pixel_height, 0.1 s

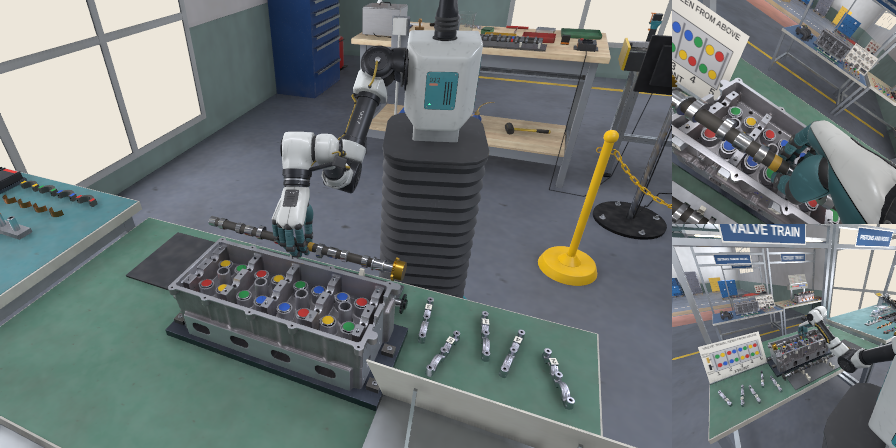R -84 633 832, 16 99 -2, -32 3 -95, 14, tips 17 35 124, 20 60 125, 4 68 125, -12 58 121, -28 61 109. Base. Camera 853, -1 57 82, 100 3 0

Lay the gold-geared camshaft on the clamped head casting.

R295256226498500501486t501531485i500484494m500490496r500498499l501498500 B500500500
